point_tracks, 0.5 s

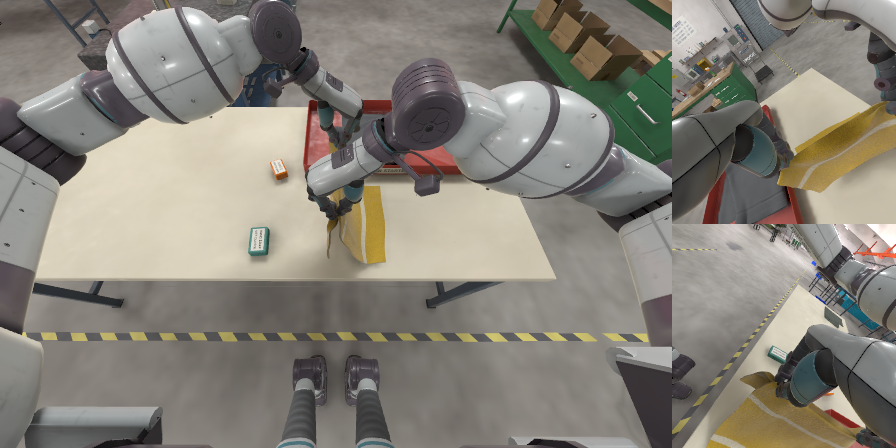R -4 -30 473, -1 46 89, -100 0 -1, 0, tips 20 44 154, 30 62 155, 5 63 155. L 11 -207 570, 1 47 88, -100 0 1, 0, tips 19 -54 152, 31 -60 154, 5 -56 152. Base. Head 0 62. Camera 631, 0 -47 -88
0: (333.3, 171.2, 0.367)
1: (338.0, 209.0, 0.473)
2: (328.5, 209.0, 0.473)
3: (0.020, 0.044, 0.154)
4: (0.030, 0.062, 0.155)
5: (0.005, 0.063, 0.155)
10: (339.8, 95.9, 0.463)
11: (335.2, 141.6, 0.570)
12: (343.1, 141.6, 0.569)
13: (0.019, -0.054, 0.152)
14: (0.031, -0.060, 0.154)
15: (0.005, -0.056, 0.152)
base: (0.000, 0.000, 0.000)
head: (0.001, 1.083)

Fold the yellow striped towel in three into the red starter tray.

0: (333.0, 125.9, 0.299)
1: (338.7, 182.1, 0.406)
2: (327.7, 182.1, 0.406)
3: (0.027, 0.085, 0.136)
4: (0.028, 0.036, 0.142)
5: (0.007, 0.050, 0.147)
10: (340.8, 49.2, 0.397)
11: (335.3, 110.9, 0.503)
12: (344.4, 110.9, 0.503)
13: (0.026, -0.087, 0.135)
14: (0.028, -0.035, 0.142)
15: (0.007, -0.050, 0.148)
head: (-0.001, 1.082)
